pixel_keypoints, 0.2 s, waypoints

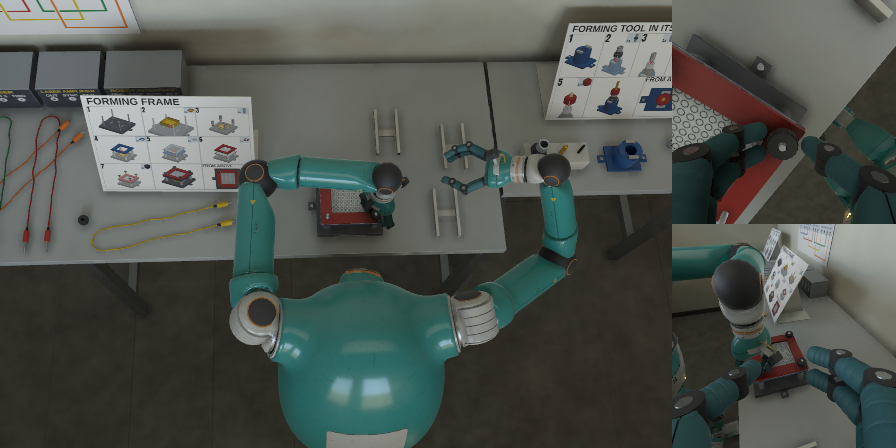R 268 -131 1605, -89 -5 46, 20 -94 29, 40, tips 0 -29 146, 12 28 146, -12 28 146. L 105 -26 1792, -5 34 94, 55 80 -26, 31, tips 0 24 145, 12 -23 146, -12 -24 147. Base. Camera 1784, 4 -33 -94

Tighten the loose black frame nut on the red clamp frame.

R663417500610431501614400499t500500500i500499500m500500500 L544457500546489502531479498t500500500i500500500m500500500 B500500500
